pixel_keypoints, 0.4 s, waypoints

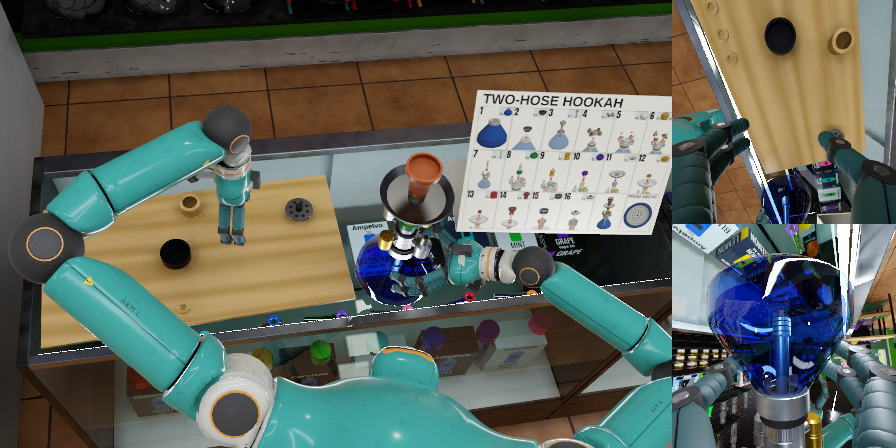R 132 63 1284, -89 -5 46, -31 80 -51, 94, tips 0 -56 145, 12 61 147, -12 48 146. L -170 -13 1204, -4 54 84, 12 -83 54, 75, tips 0 46 145, 12 -46 146, -12 -45 146. Base. Camera 1190, 7 -53 -84

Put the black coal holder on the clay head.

R629557503573520500561583506t500507501i500496501m500495500 L330469568347489562331555563t500501500i500500500m500500500 B500500500
